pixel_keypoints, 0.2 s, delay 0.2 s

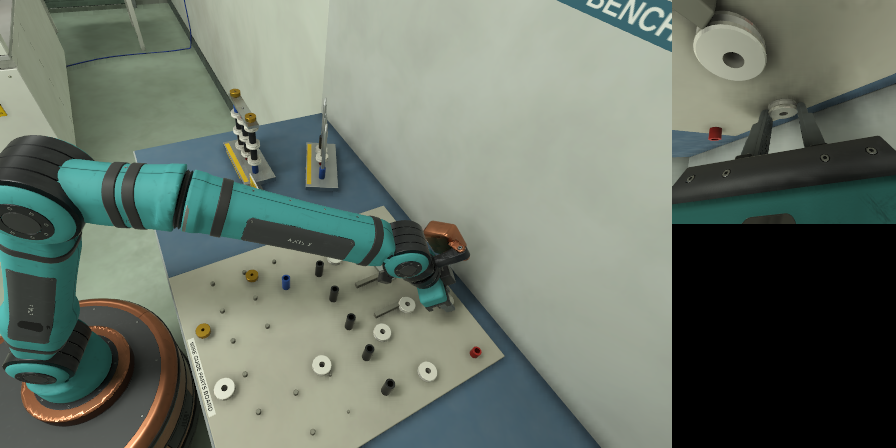R 242 163 787, 54 53 65, -4 -76 65, 33. Base. Camera 701, 10 -65 -75

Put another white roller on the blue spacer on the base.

R587545469608590487606578460 B500500500
